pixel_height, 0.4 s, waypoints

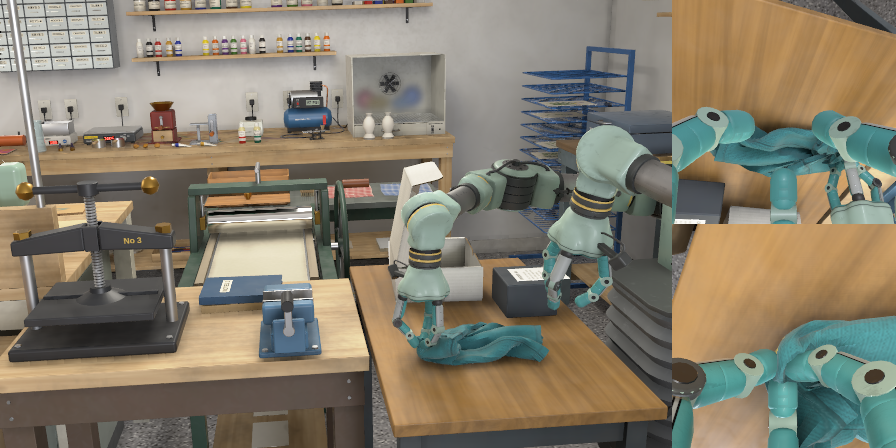R 142 588 1262, -5 100 -5, 100 5 7, 3, tips 0 -11 144, 8 4 144, -8 4 143. L 346 431 1084, -15 97 20, -65 6 -75, 40, tips 0 28 146, 25 -15 146, -24 -14 147. Base. Camera 622, -1 27 96, 100 3 0

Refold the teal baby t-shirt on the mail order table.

R420340035500500500524t500487502i513508503m488508503 L562294192500500500501t500500500i500500500m500500500 B500500500
